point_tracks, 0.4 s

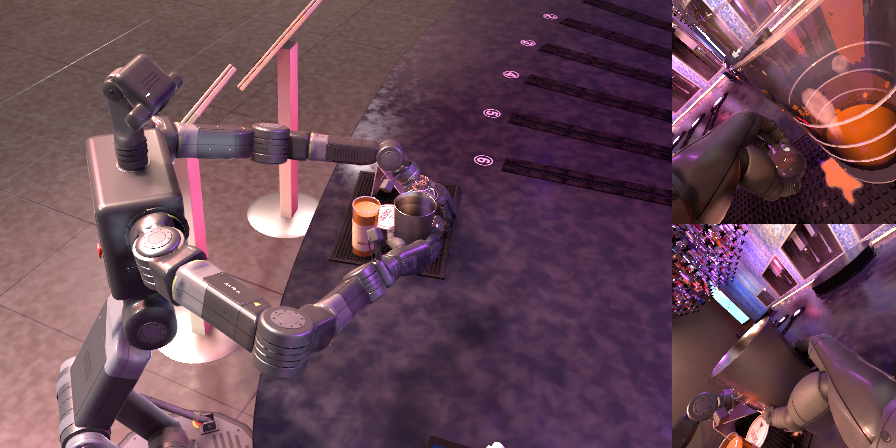R 167 17 1717, 2 -47 88, 100 0 -2, 65, tips 17 7 124, 20 88 125, 3 87 125, -13 86 122, -28 84 109. L 256 3 2013, 14 82 56, -93 -8 35, 43, tips 15 -17 125, 21 -74 126, 4 -74 126, -12 -72 122, -27 -75 109. Camera 2239, 3 -79 -61
0: (414.1, 258.5, 1.611)
1: (391.1, 230.6, 1.718)
2: (429.7, 230.7, 1.716)
3: (0.017, 0.007, 0.124)
4: (0.020, 0.088, 0.125)
5: (0.003, 0.087, 0.125)
6: (-0.013, 0.086, 0.122)
7: (-0.028, 0.084, 0.109)
10: (430.3, 185.2, 1.946)
11: (422.0, 223.3, 2.024)
12: (445.6, 225.2, 2.002)
13: (0.015, -0.017, 0.125)
14: (0.021, -0.074, 0.126)
15: (0.004, -0.074, 0.126)
16: (-0.012, -0.072, 0.122)
17: (-0.027, -0.075, 0.109)

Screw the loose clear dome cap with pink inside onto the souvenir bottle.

0: (414.1, 258.4, 1.611)
1: (394.4, 230.5, 1.717)
2: (426.4, 230.5, 1.716)
3: (0.017, 0.053, 0.113)
4: (0.021, 0.061, 0.122)
5: (0.004, 0.072, 0.123)
6: (-0.012, 0.081, 0.121)
7: (-0.028, 0.081, 0.109)
10: (430.1, 183.8, 1.945)
11: (425.1, 222.3, 2.020)
12: (442.0, 223.6, 2.005)
13: (0.019, -0.057, 0.111)
14: (0.020, -0.053, 0.119)
15: (0.004, -0.063, 0.121)
16: (-0.012, -0.070, 0.122)
17: (-0.027, -0.073, 0.109)
